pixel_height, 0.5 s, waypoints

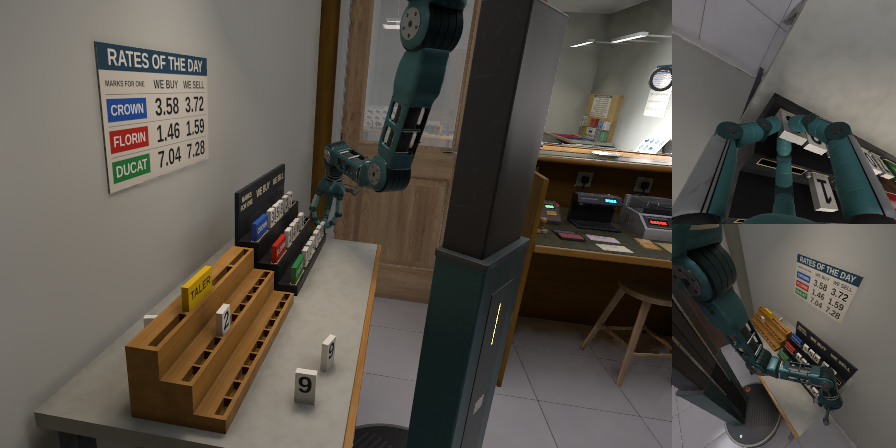R -9 437 1330, -15 98 -13, -10 -15 -98, 14, tips 0 -13 151, 13 8 151, -15 9 152. Base. Camera 503, 2 31 95, 100 -7 0

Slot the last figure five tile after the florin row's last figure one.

R310181205503494503519t500489501i508505501m493504500 B500500500
